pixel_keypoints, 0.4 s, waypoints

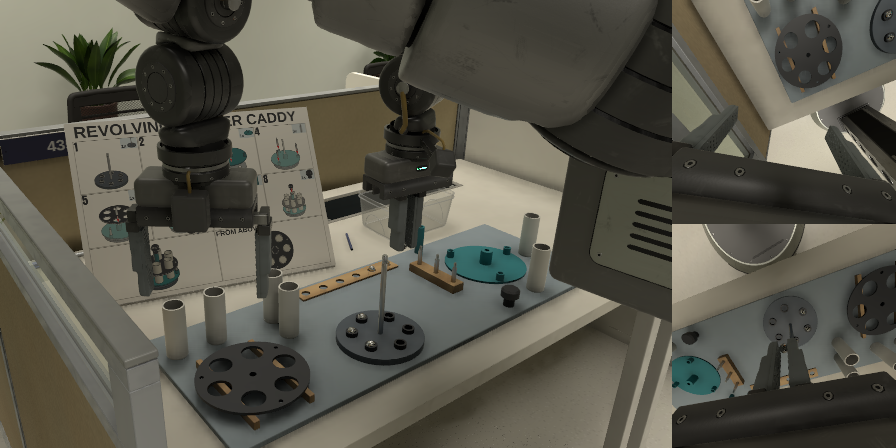R 90 20 821, -3 92 40, -85 19 -50, 11. L -137 62 642, -2 92 39, 100 2 1, 110. Base. Camera 1268, 3 -92 -39

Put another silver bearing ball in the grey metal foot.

R571499530572615526558623527 L361424501 B500500500
